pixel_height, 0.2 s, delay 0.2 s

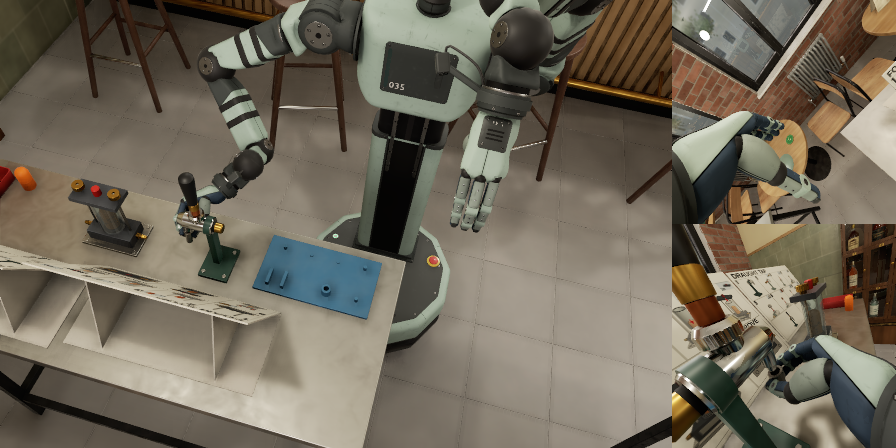R -281 1032 683, -15 42 -90, -99 0 17, 13, tips 13 26 104, 20 52 105, 5 52 105, -9 36 46. L 197 574 454, 0 100 0, 27 0 96, 81, tips 13 10 103, 18 -89 104, 3 -89 105, -11 -90 102. Base. Camera 1126, 4 82 57, 100 -4 0

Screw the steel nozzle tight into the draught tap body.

R188232094502500491487t502516495i498490497m500493497r500500500 L463191552500500500500 B500500500
